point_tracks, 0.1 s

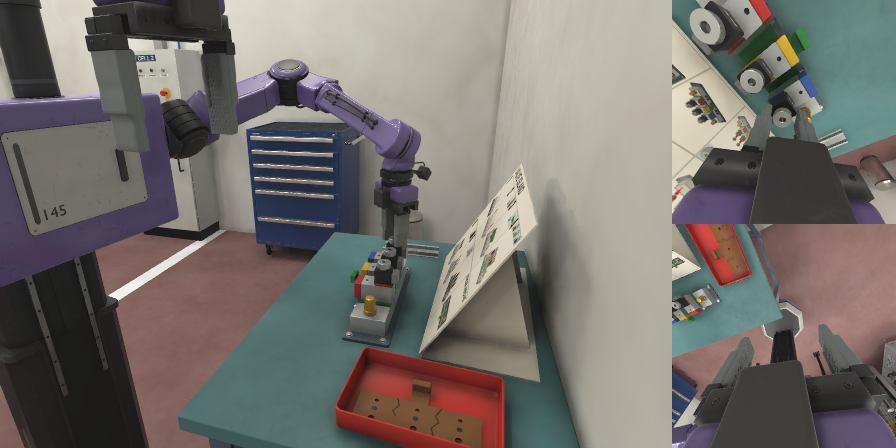R -137 -86 362, 2 94 35, -47 32 -82, 94. L 129 29 891, 2 94 35, -46 -30 84, 34. Base. Camera 468, -2 -94 -35
0: (158.8, -27.5, 0.320)
1: (225.7, 120.1, 0.409)
2: (124.5, 135.8, 0.315)
10: (395.2, 183.5, 0.849)
11: (386.5, 232.3, 0.914)
12: (400.7, 240.4, 0.868)
base: (0.000, 0.000, 0.000)

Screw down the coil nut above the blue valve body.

0: (158.5, -27.8, 0.320)
1: (225.7, 119.9, 0.409)
2: (124.3, 135.6, 0.315)
10: (395.3, 183.1, 0.849)
11: (382.0, 233.9, 0.903)
12: (405.3, 238.0, 0.879)
